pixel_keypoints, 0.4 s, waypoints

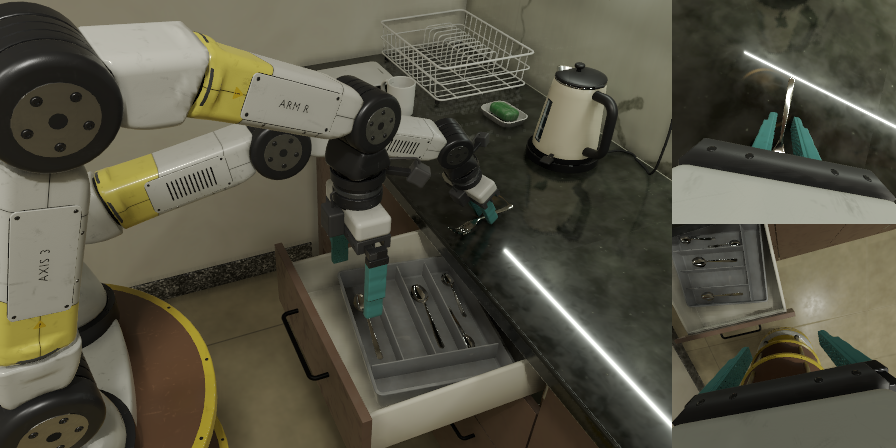R 28 79 873, 0 79 61, 37 57 -74, 110. L 330 -24 1358, 45 49 75, 57 48 -66, 26. Camera 1012, -1 -79 -61

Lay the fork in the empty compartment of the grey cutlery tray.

R520481500 L632439500651486506644479494
